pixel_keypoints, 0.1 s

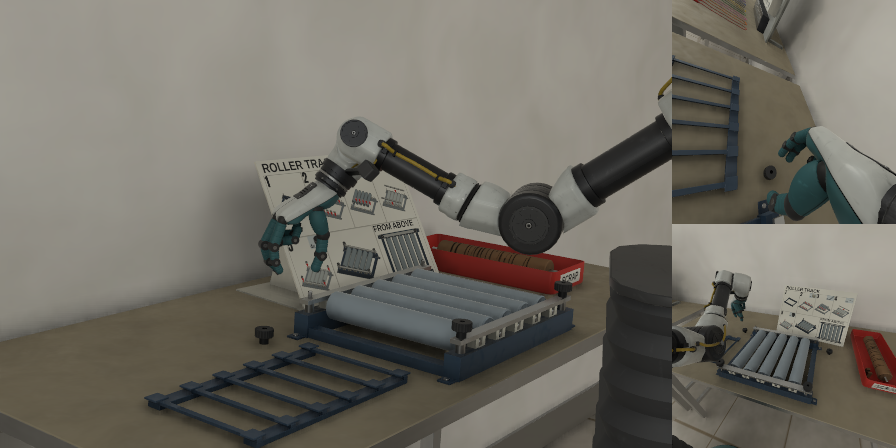R -65 67 1663, -5 98 19, -95 1 -30, 49, tips 15 15 124, 24 79 125, 6 79 125, -10 40 66, -22 39 59. Base. Camera 532, 5 -98 -19

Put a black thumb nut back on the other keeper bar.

R463452500479558499442560500t500500500i501500500m499500501r500500500l500500499 B527470521
